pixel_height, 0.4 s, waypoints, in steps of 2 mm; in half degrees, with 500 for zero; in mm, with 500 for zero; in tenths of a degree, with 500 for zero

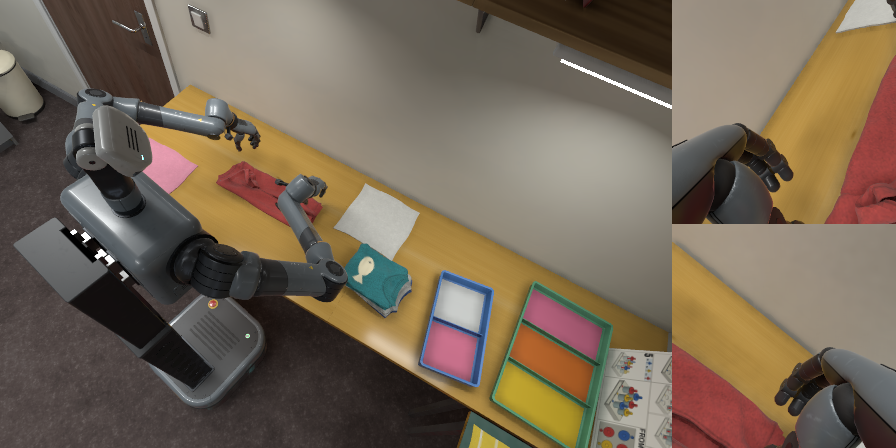R 37 1196 807, -1 100 0, 49 0 87, 39, tips 17 19 123, 26 75 124, 6 75 124, -15 76 121. L -220 1178 1014, -9 99 -6, -84 -11 -52, 40, tips 17 -19 124, 26 -75 125, 6 -75 125, -15 -75 121. Base. Camera 2115, 10 86 50, 99 -11 0

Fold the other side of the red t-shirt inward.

R309195460500500500499t500500500i500500500m500500500r500500500 L240141472497532507501t500500500i500500500m500500500r500500500 B500500500
